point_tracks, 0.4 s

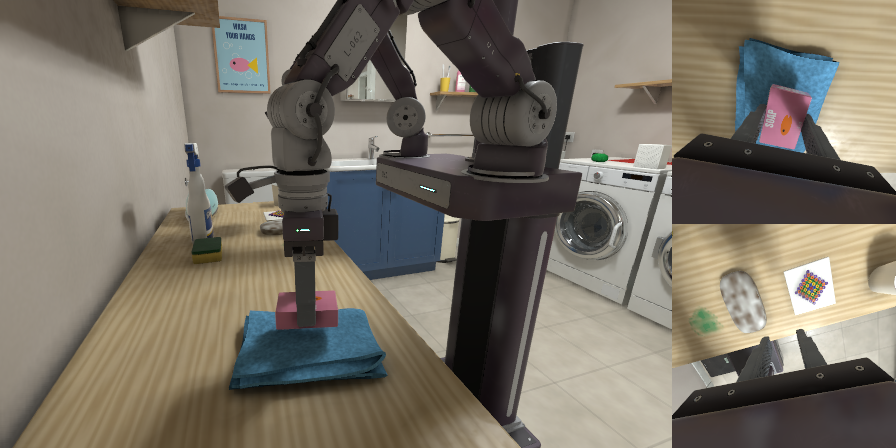R -122 -173 1050, 0 96 29, -24 -29 93, 40. L -43 114 468, 0 96 30, -9 -30 95, 55. Camera 317, 0 -96 -30
0: (295.8, 130.3, 1.015)
1: (298.4, 170.4, 1.022)
2: (295.8, 167.9, 1.078)
10: (302.8, 222.7, 0.433)
11: (305.2, 290.0, 0.504)
12: (305.4, 317.6, 0.433)

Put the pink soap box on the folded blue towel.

0: (295.8, 130.3, 1.015)
1: (298.4, 170.4, 1.023)
2: (295.8, 167.9, 1.078)
10: (304.0, 242.4, 0.431)
11: (306.2, 308.5, 0.498)
12: (306.5, 336.8, 0.432)
